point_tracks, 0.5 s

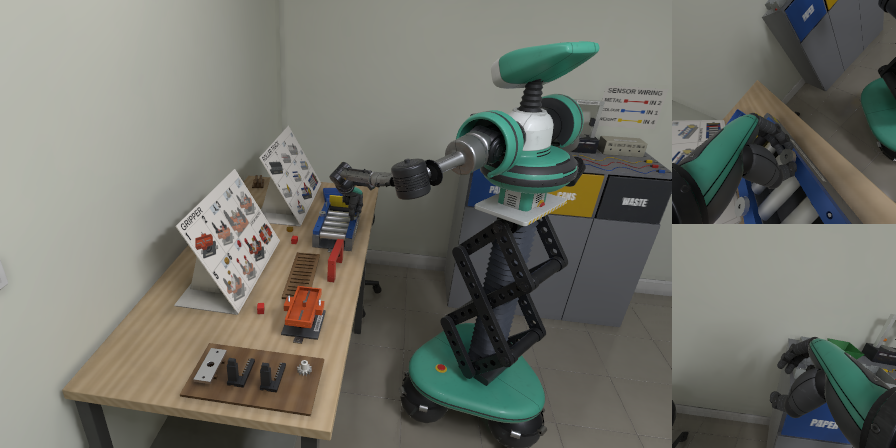R 614 -389 2148, -38 46 81, 36 -73 58, 36, tips 15 21 124, 24 73 125, 6 73 125, -10 40 66, -21 39 60. L 65 -33 1708, -4 88 47, -40 42 -82, 17, tips 16 -30 124, 24 -61 125, 6 -62 125, -10 -43 56, -22 -42 51. Base. Camera 1686, 3 -88 -47
0: (485.5, 121.6, 2.051)
1: (467.7, 142.0, 2.132)
2: (470.1, 134.3, 2.164)
3: (0.015, 0.021, 0.124)
4: (0.024, 0.073, 0.125)
5: (0.006, 0.073, 0.125)
6: (-0.010, 0.040, 0.066)
7: (-0.021, 0.039, 0.060)
10: (354.8, 183.7, 1.652)
11: (350.9, 216.0, 1.693)
12: (354.6, 212.0, 1.723)
13: (0.016, -0.030, 0.124)
14: (0.024, -0.061, 0.125)
15: (0.006, -0.062, 0.125)
16: (-0.010, -0.043, 0.056)
17: (-0.022, -0.042, 0.051)
base: (0.000, 0.000, 0.000)

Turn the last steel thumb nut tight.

0: (485.3, 121.7, 2.052)
1: (467.5, 142.1, 2.132)
2: (469.9, 134.4, 2.165)
5: (0.006, 0.072, 0.125)
10: (354.5, 183.8, 1.652)
11: (349.9, 214.2, 1.707)
12: (355.7, 214.1, 1.710)
13: (0.014, -0.048, 0.118)
14: (0.022, -0.053, 0.123)
15: (0.006, -0.054, 0.121)
16: (-0.010, -0.043, 0.055)
17: (-0.021, -0.041, 0.052)
